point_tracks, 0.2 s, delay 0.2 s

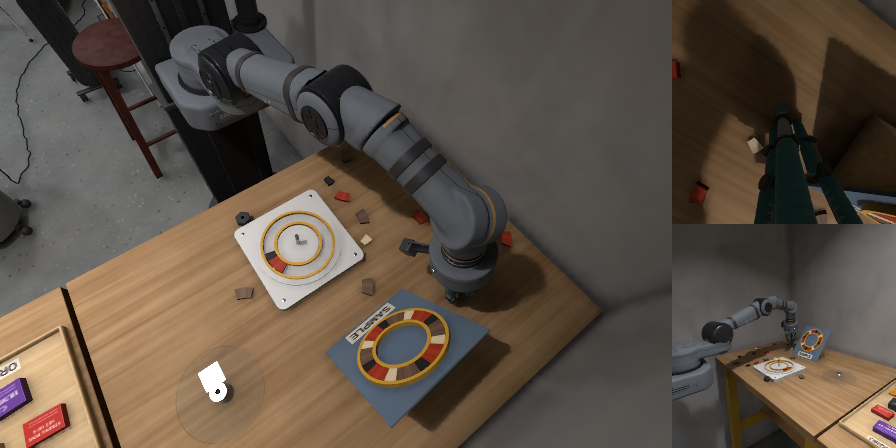R 247 134 679, 27 48 83, 34 76 -55, 27. Base. Camera 681, 2 -46 -89
0: (459.6, 267.2, 0.579)
1: (451.0, 279.7, 0.692)
2: (463.4, 299.8, 0.666)
base: (0.000, 0.000, 0.000)

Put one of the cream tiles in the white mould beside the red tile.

0: (461.5, 264.7, 0.569)
1: (453.1, 278.8, 0.681)
2: (464.5, 297.0, 0.657)
